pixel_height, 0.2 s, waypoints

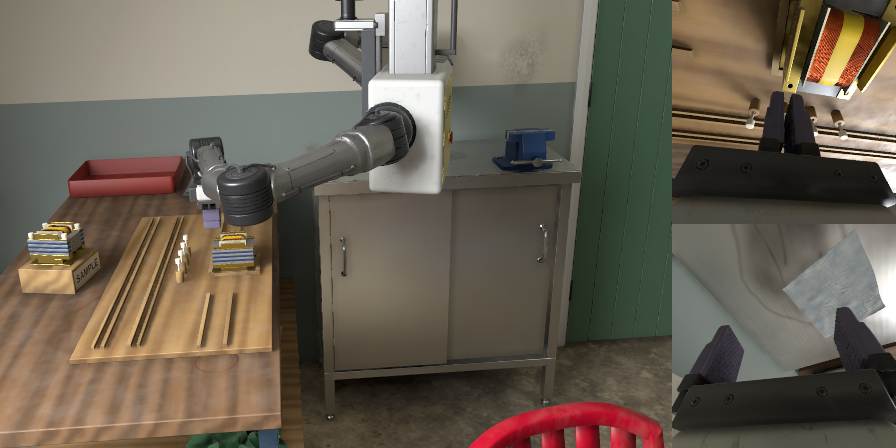R 266 421 2414, 0 100 0, -21 0 -98, 94. L -313 589 1632, 0 100 0, 8 0 -100, 6. Base. Camera 703, -1 35 94, 100 2 0

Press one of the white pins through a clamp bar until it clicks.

R417090283 L194222118500500500502 B500500500
